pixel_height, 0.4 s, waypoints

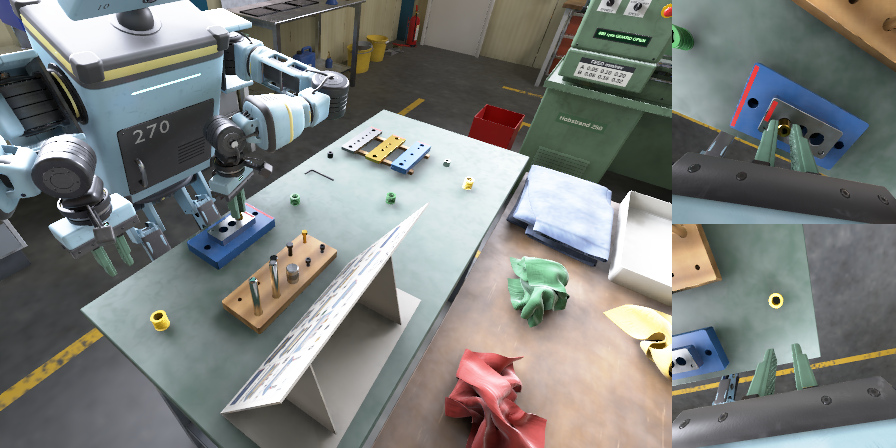R -378 509 440, 0 100 0, -58 0 -82, 22. L -221 586 694, 0 100 0, -35 0 -94, 17. Base. Camera 660, 3 67 74, 100 -4 0

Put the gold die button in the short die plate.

L238212064500500500483 B500500500
